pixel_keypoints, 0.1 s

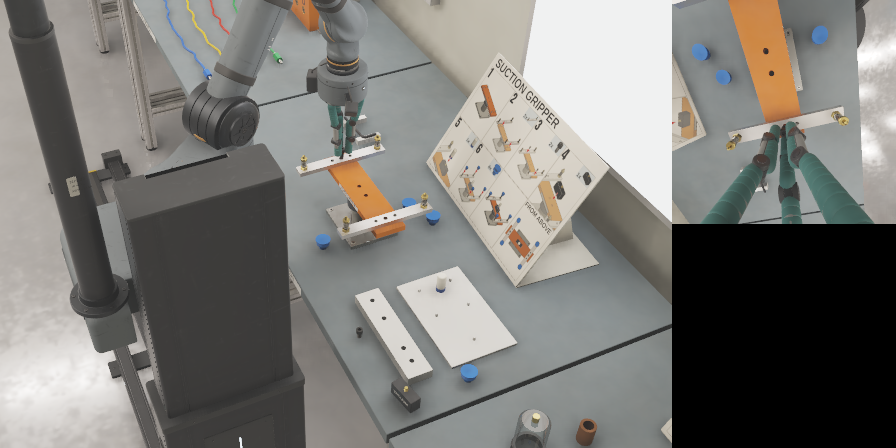R 13 -162 1870, 0 74 68, -60 54 -59, 12. Base. Camera 1273, 0 -74 -67

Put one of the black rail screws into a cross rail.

R504315500507382498501389502
